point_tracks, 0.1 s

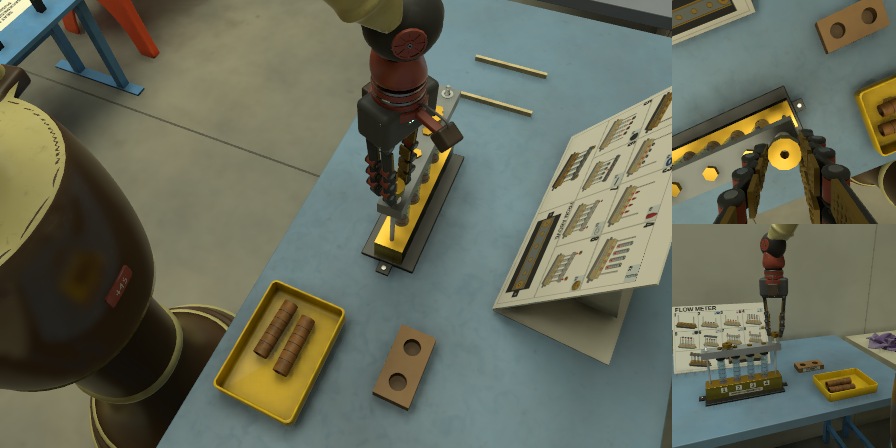R 84 -63 756, 7 51 86, -74 60 -30, 29. Camera 1668, -7 -51 -86
0: (395.8, 123.8, 0.653)
1: (405.0, 169.9, 0.763)
2: (380.9, 189.6, 0.748)

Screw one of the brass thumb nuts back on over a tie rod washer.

0: (395.5, 126.6, 0.657)
1: (404.7, 174.9, 0.765)
2: (381.4, 188.8, 0.755)
